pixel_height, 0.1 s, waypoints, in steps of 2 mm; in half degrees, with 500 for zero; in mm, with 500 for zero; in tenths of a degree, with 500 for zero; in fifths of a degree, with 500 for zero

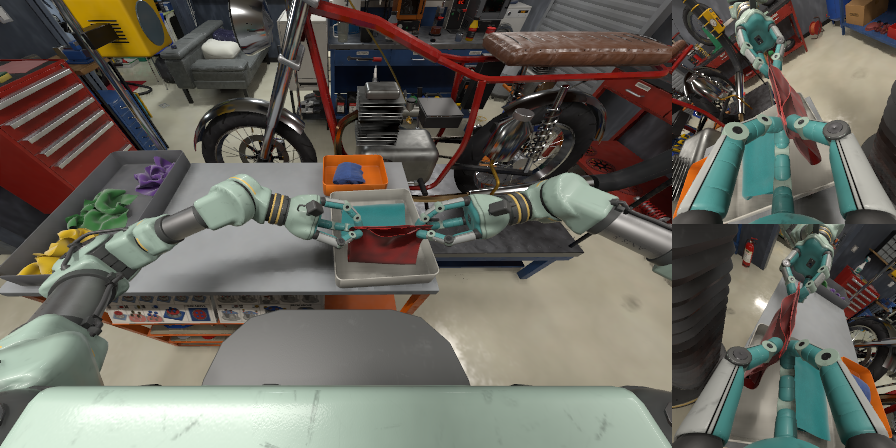R 184 382 284, -93 37 -1, -1 0 100, 1, tips 0 -10 149, 5 6 147, -2 7 146. L 43 382 284, 93 38 0, 1 0 -100, 1, tips 0 11 145, 6 -5 143, -4 -5 143. Base. Head 0 52. Camera 1489, 0 79 61, 100 0 0

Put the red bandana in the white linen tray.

R424235539500500500514t500522488i481486485m518485485 L359235540501500500499t500487493i488508491m511509492 B500499500 E500500
